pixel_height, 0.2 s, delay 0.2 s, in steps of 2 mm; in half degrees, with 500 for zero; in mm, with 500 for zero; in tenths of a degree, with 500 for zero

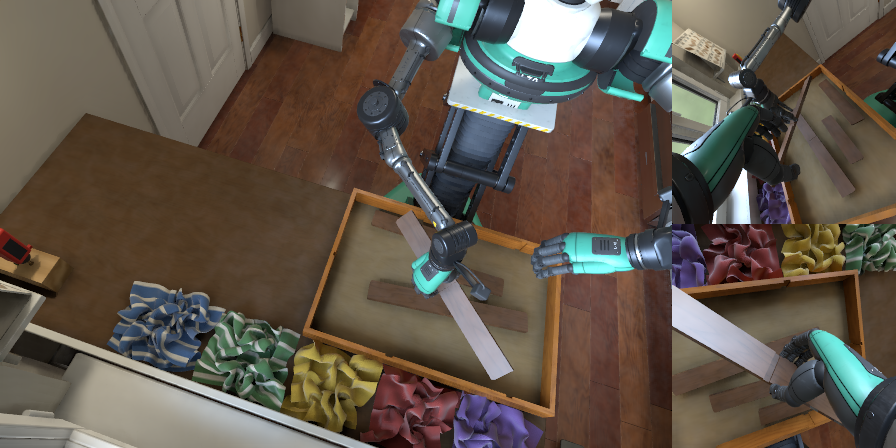R 313 875 325, 58 78 24, -69 63 -36, 44, tips 15 18 124, 21 77 126, 4 77 125, -13 76 122, -28 72 109. L 480 698 304, 0 100 0, 95 0 -30, 56, tips 15 -11 124, 21 -82 125, 4 -82 125, -12 -83 121, -28 -85 109. Base. Camera 1764, 6 88 47, 100 -7 0

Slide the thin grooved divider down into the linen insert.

R449279445507519481485t501533490i499480496m500490498r500496500l500500500 L546265528500500500501t500500500i501500500m500500500r500500501 B500500500
